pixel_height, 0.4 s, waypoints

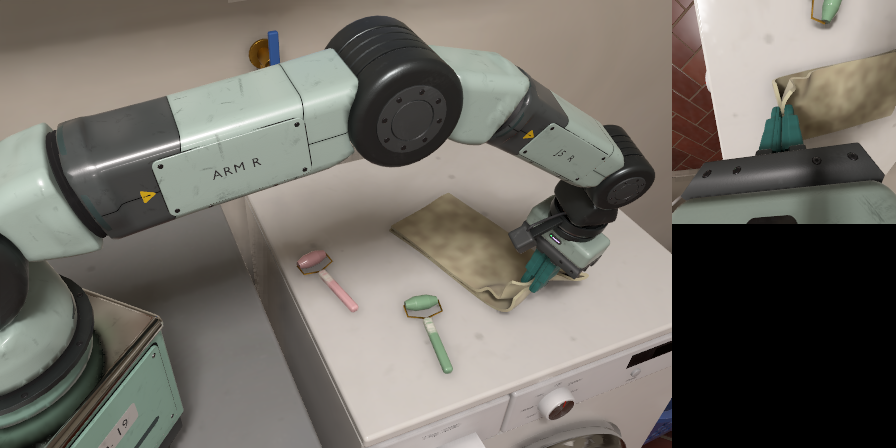R 282 635 616, -13 98 16, -61 -21 76, 5. Camera 701, 0 66 76, 100 0 0

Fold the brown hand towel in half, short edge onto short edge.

R528248098496499496499
